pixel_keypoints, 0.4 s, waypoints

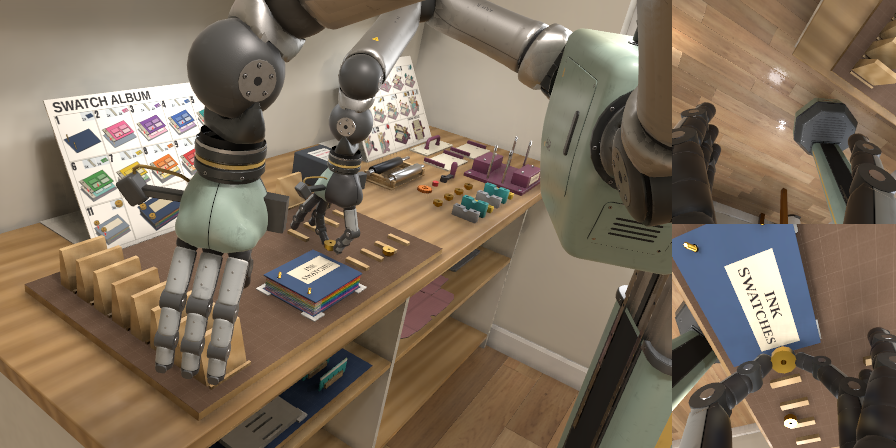R -8 32 1147, -15 89 43, -65 -41 64, 20, tips 0 -20 144, 23 86 142, 0 17 146, -23 85 143. L -112 85 582, -14 89 43, 16 -41 90, 126, tips 0 76 145, 23 -74 147, 0 -74 147, -23 -74 147. Base. Camera 610, 14 -89 -43

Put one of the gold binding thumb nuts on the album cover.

R464442427461538435450530425t500507498i500493503m500489496r500498500 L390463499404577499354702499 B500500500
